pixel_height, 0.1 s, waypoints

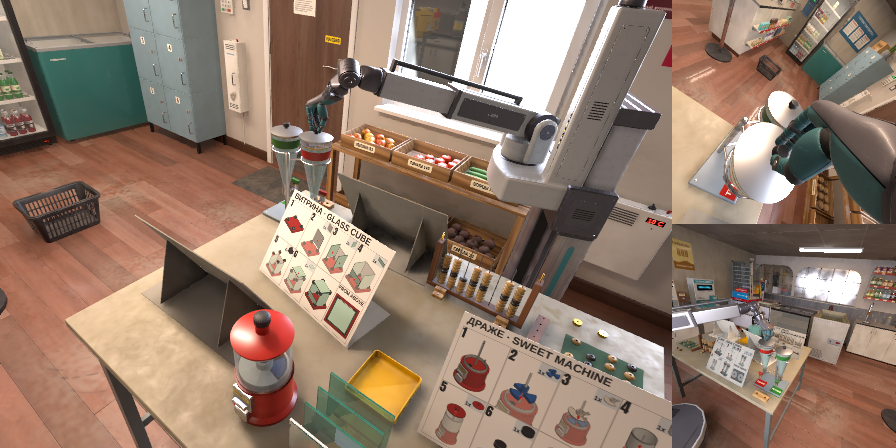R -37 456 1281, 0 100 1, -78 -1 63, 14, tips 15 31 122, 21 59 122, 4 61 123, -13 56 120, -28 57 108. Base. Camera 845, 4 55 83, 100 -7 0

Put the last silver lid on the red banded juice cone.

R315129381501500500487t501520492i500488496m501488495r500501500l500500500 B500500500
